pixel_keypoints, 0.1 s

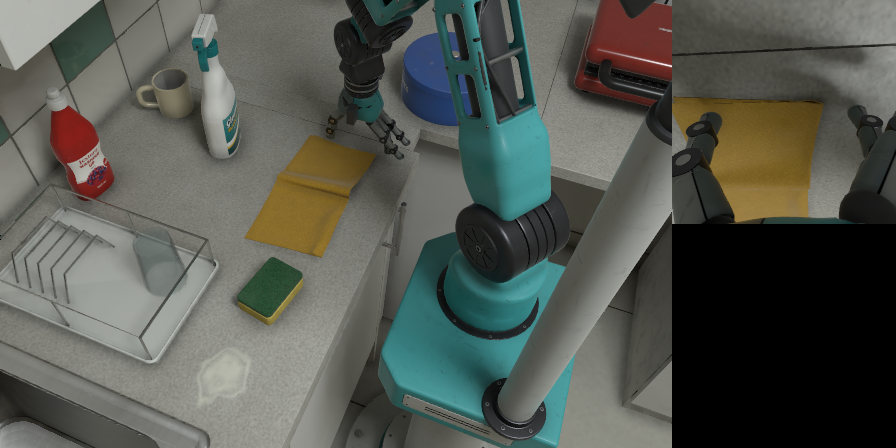R 44 -158 1151, 0 62 78, 93 28 -23, 100, tips 0 -58 122, 19 86 109, 0 57 123, -19 86 109. Camera 833, 0 -62 -78

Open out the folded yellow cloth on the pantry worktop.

R526297496t500499500i500500500m500501500r500500500
